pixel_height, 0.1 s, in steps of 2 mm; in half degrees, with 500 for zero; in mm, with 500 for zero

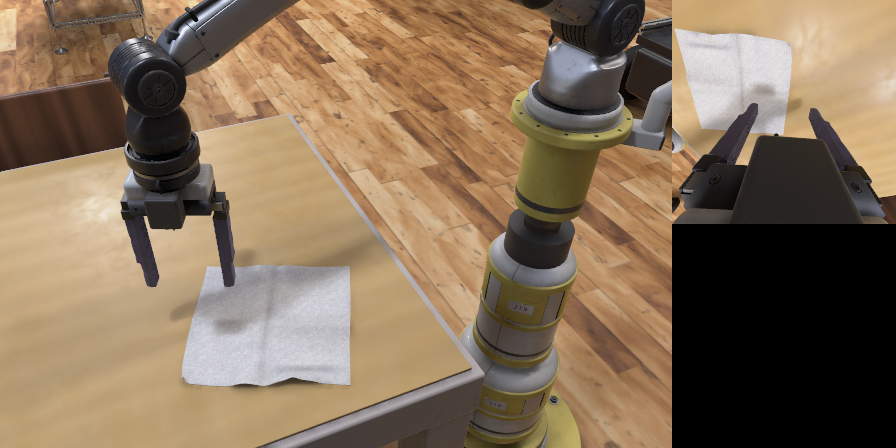R -168 468 496, 0 100 0, -100 0 0, 76. Camera 1312, 0 62 78, 100 1 0

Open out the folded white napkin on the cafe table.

R190278419500500500500
